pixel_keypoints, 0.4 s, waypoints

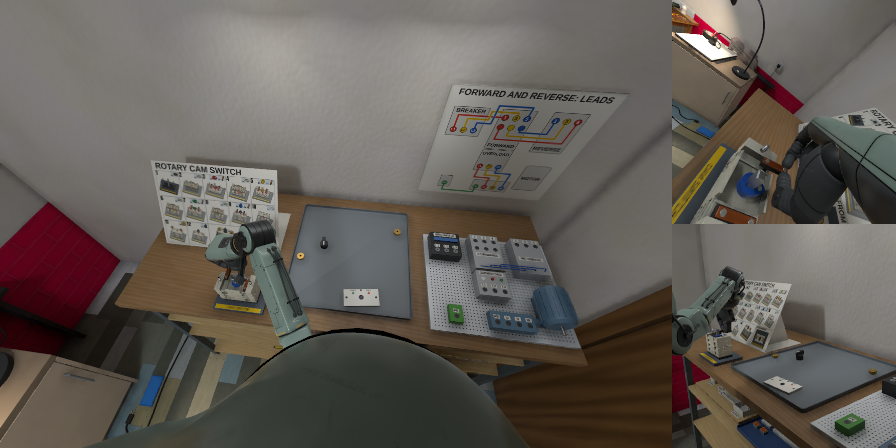R -324 133 853, -5 53 85, -96 -26 10, 0, tips 22 43 129, 24 70 130, 8 53 78, -13 50 69. Base. Camera 833, 0 -61 -79

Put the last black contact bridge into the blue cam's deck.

R384539500398565500392562500t501503499i500497498m500500500r500499501 B500500500
